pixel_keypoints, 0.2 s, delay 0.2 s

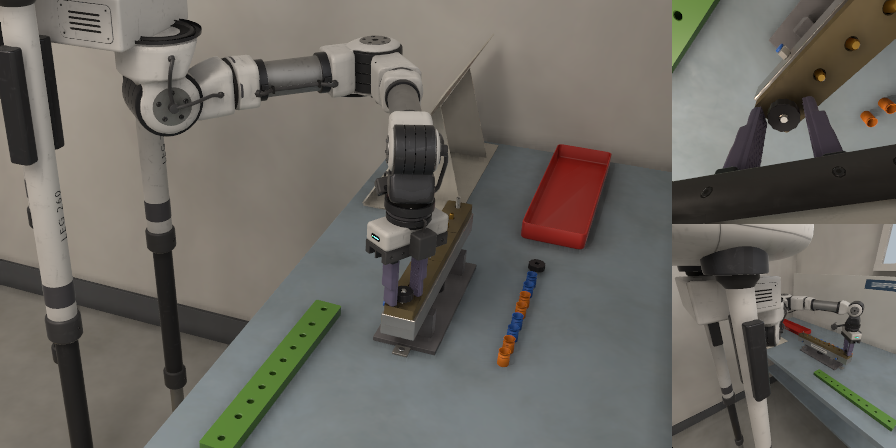R 98 98 1256, -2 88 48, 82 -26 51, 37. Base. Camera 797, 3 -88 -47

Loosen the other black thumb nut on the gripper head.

R571490500548593517585604483 B500500500
